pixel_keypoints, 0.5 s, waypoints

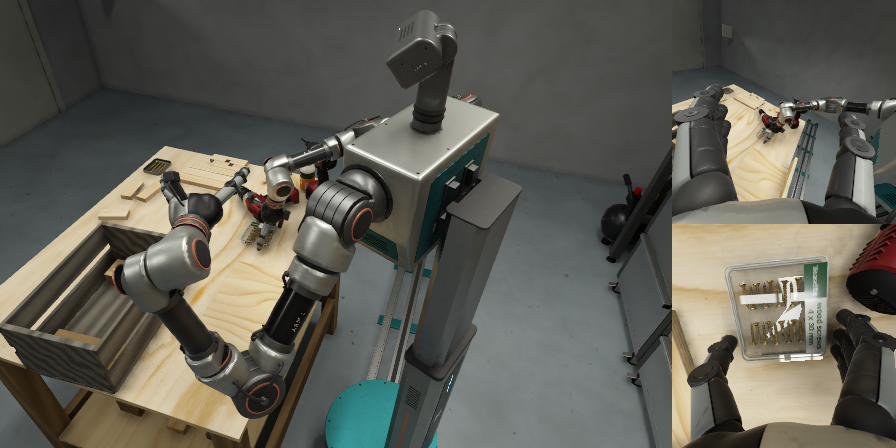R -239 34 1590, -27 69 67, 27 -61 74, 114, tips 0 -66 146, 23 66 147, 0 66 147, -23 66 147. L -251 -81 887, -6 -59 80, 98 -21 -8, 126, tips 0 76 145, 23 -74 147, 0 -74 147, -23 -74 147. Base. Camera 1993, 4 -76 -65

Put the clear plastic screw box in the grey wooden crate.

R437478502424532504437498499t500507499i500493500m500493500r500493500 L359490500 B500500500
